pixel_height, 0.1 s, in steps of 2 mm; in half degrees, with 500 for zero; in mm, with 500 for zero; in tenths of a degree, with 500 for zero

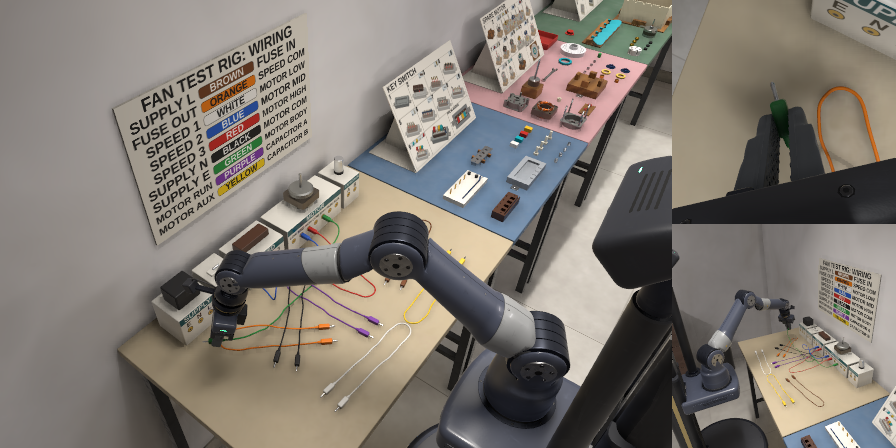R -268 1018 719, -31 95 -2, -8 0 100, 11. Base. Camera 1906, 0 68 73, 100 0 0

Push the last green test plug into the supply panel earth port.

R210335440500546501489 B500500500
